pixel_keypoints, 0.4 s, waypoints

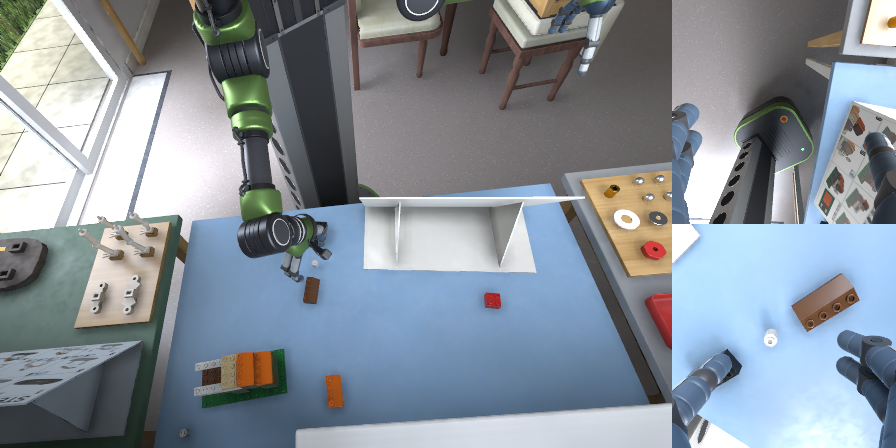R -65 83 871, 10 51 86, -57 74 -37, 84, tips 0 -52 146, 12 50 147, -12 50 147. L 515 -390 792, 10 50 86, 4 86 -51, 126, tips 0 75 145, 12 -74 147, -12 -74 147. Base. Camera 863, -10 -50 -86

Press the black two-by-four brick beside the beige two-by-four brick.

R474465593485476589478531576t500500500i500500500m500500500 L760150500
